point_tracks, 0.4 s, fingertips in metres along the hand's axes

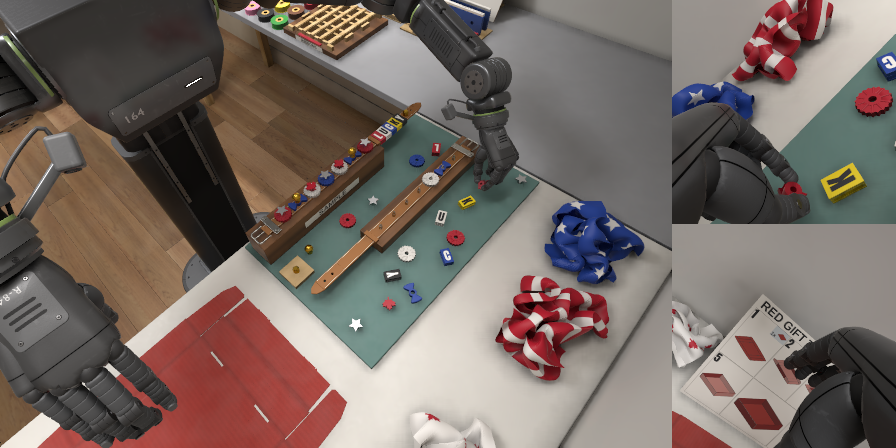R -167 111 333, 9 55 83, 67 59 -46, 81, tips 13 -10 103, 18 89 104, 3 89 105, -11 90 102, -24 88 86. L 298 -84 825, -7 63 78, -48 -70 52, 3, tips 13 -28 105, 14 -49 106, 5 -37 57, -8 -35 50, -18 -34 46. Base. Camera 723, -9 -55 -83
0: (27.1, 300.5, 0.234)
1: (107.0, 315.3, 0.356)
2: (160.6, 405.8, 0.310)
3 thumb: (0.013, -0.010, 0.103)
4 index: (0.018, 0.089, 0.104)
5 middle: (0.003, 0.089, 0.105)
6 ring: (-0.011, 0.090, 0.102)
7 little: (-0.024, 0.088, 0.086)
10: (504.6, 134.9, 0.731)
11: (477.5, 178.0, 0.831)
12: (484.9, 185.3, 0.819)
13 thumb: (0.013, -0.028, 0.105)
14 index: (0.014, -0.049, 0.106)
15 middle: (0.005, -0.037, 0.057)
16 ring: (-0.008, -0.035, 0.050)
17 little: (-0.018, -0.034, 0.046)
base: (0.000, 0.000, 0.000)

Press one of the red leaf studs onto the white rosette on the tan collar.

0: (27.0, 300.2, 0.234)
1: (107.0, 315.1, 0.356)
2: (160.6, 405.6, 0.310)
10: (489.8, 140.8, 0.725)
11: (480.8, 176.9, 0.831)
12: (486.4, 183.7, 0.820)
13 thumb: (0.013, -0.033, 0.104)
14 index: (0.014, -0.045, 0.104)
15 middle: (0.005, -0.037, 0.058)
